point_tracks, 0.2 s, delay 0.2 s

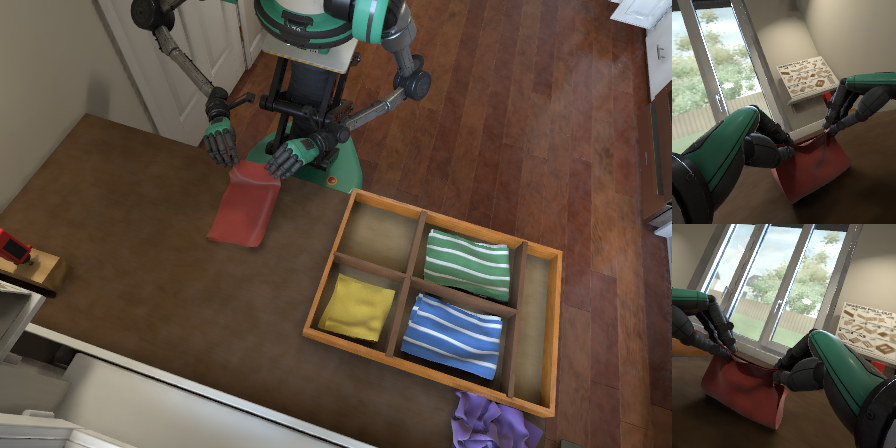R -282 -175 1130, 30 95 11, 0 11 -99, 0, tips 17 38 126, 22 50 125, 4 47 125, -13 47 122, -27 49 109. L -179 -155 1128, -76 61 20, 22 -4 97, 0, tips 16 -39 125, 22 -51 126, 4 -49 126, -13 -47 122, -28 -49 109. Base. Camera 1764, 7 -47 -88
0: (218.9, 117.4, 1.117)
1: (234.0, 159.9, 1.140)
2: (232.2, 159.6, 1.120)
3: (0.017, 0.038, 0.126)
4: (0.022, 0.050, 0.125)
5: (0.004, 0.047, 0.125)
6: (-0.013, 0.047, 0.122)
7: (-0.027, 0.049, 0.109)
10: (302.7, 138.6, 1.103)
11: (271.7, 167.4, 1.138)
12: (268.9, 166.7, 1.118)
13: (0.016, -0.039, 0.125)
14: (0.022, -0.051, 0.126)
15: (0.004, -0.049, 0.126)
16: (-0.013, -0.047, 0.122)
17: (-0.028, -0.049, 0.109)
base: (0.000, 0.000, 0.000)

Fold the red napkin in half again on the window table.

0: (216.8, 118.6, 1.103)
1: (233.0, 161.3, 1.132)
2: (231.0, 161.4, 1.112)
3: (0.016, 0.057, 0.119)
4: (0.021, 0.041, 0.122)
5: (0.004, 0.043, 0.123)
7: (-0.027, 0.050, 0.109)
10: (301.3, 140.1, 1.090)
11: (270.6, 168.9, 1.130)
12: (267.7, 168.7, 1.110)
13: (0.018, -0.071, 0.110)
14: (0.019, -0.031, 0.117)
15: (0.004, -0.040, 0.121)
17: (-0.028, -0.050, 0.109)
